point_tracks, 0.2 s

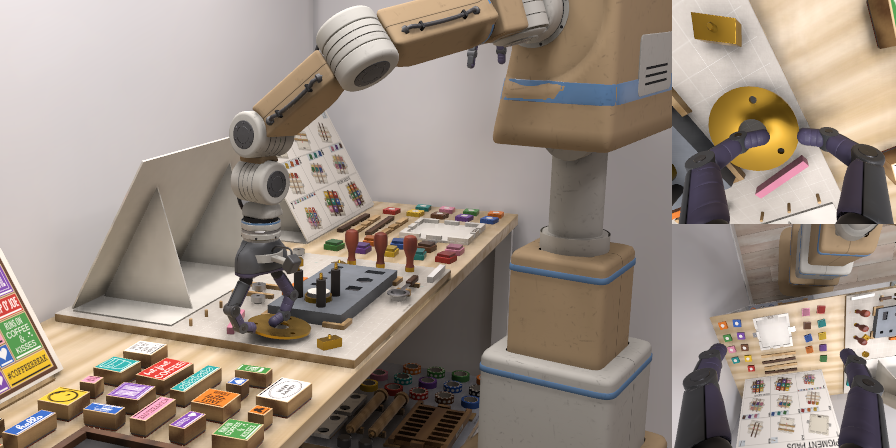R 316 -344 2044, 0 97 23, -56 19 -81, 126, tips 0 -74 146, 0 74 147. L -114 165 1508, -1 97 23, -73 15 -67, 27, tips 0 22 129, 0 -22 131. Base. Camera 540, 1 -97 -23
0: (488.2, -0.3, 2.016)
1: (500.5, 56.7, 2.103)
2: (470.3, 60.4, 1.985)
3: (0.000, -0.074, 0.146)
4: (0.000, 0.074, 0.147)
10: (260.3, 254.9, 1.481)
11: (249.2, 333.4, 1.492)
12: (273.1, 326.5, 1.524)
13: (0.000, 0.022, 0.129)
14: (0.000, -0.022, 0.131)
base: (0.000, 0.000, 0.000)

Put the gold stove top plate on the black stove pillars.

0: (488.3, -0.3, 2.016)
1: (500.5, 56.7, 2.103)
2: (470.4, 60.5, 1.985)
10: (261.7, 227.3, 1.479)
11: (254.3, 305.1, 1.496)
12: (271.1, 300.8, 1.517)
13: (0.000, 0.007, 0.122)
14: (0.000, 0.002, 0.116)
